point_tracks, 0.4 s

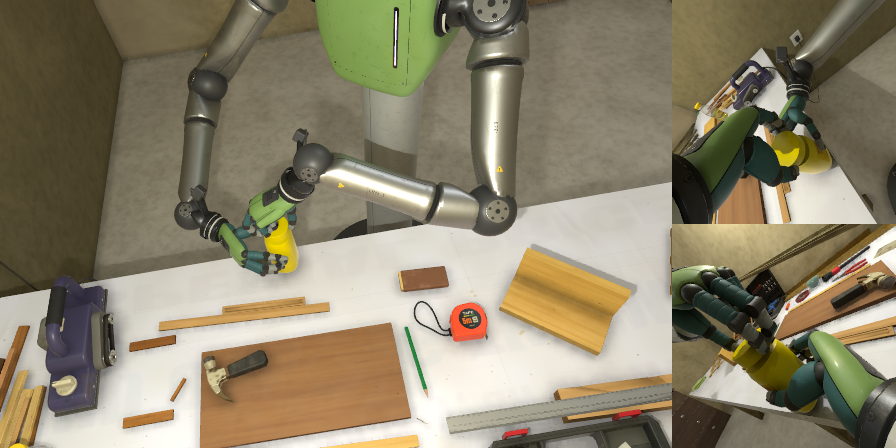R -126 45 1132, 98 -4 19, 14 80 -58, 65, tips 16 9 125, 21 91 128, 4 87 126, -13 87 122, -28 90 109. L -131 6 1075, 8 57 82, 99 -14 0, 50, tips 14 -12 124, 24 -77 126, 6 -78 125, -10 -43 56, -22 -42 51. Camera 1019, -7 -57 -82
0: (223.5, 245.9, 1.109)
1: (276.9, 228.0, 1.157)
2: (280.0, 259.3, 1.108)
3: (0.016, 0.009, 0.125)
4: (0.021, 0.091, 0.128)
5: (0.004, 0.087, 0.126)
6: (-0.013, 0.087, 0.122)
7: (-0.028, 0.090, 0.109)
10: (262.4, 190.5, 0.977)
11: (289.8, 223.5, 1.075)
12: (256.8, 228.1, 1.075)
13: (0.014, -0.012, 0.124)
14: (0.024, -0.077, 0.126)
15: (0.006, -0.078, 0.125)
16: (-0.010, -0.043, 0.056)
17: (-0.022, -0.042, 0.051)

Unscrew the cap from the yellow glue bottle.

0: (223.3, 245.8, 1.109)
1: (277.1, 230.6, 1.152)
2: (279.5, 256.5, 1.112)
3: (0.018, 0.052, 0.114)
4: (0.020, 0.079, 0.128)
5: (0.004, 0.070, 0.122)
6: (-0.013, 0.084, 0.122)
10: (262.3, 190.1, 0.977)
11: (284.4, 219.4, 1.082)
12: (261.9, 231.8, 1.068)
13: (0.017, -0.033, 0.122)
14: (0.023, -0.068, 0.124)
15: (0.006, -0.068, 0.123)
16: (-0.010, -0.043, 0.055)
17: (-0.021, -0.042, 0.051)
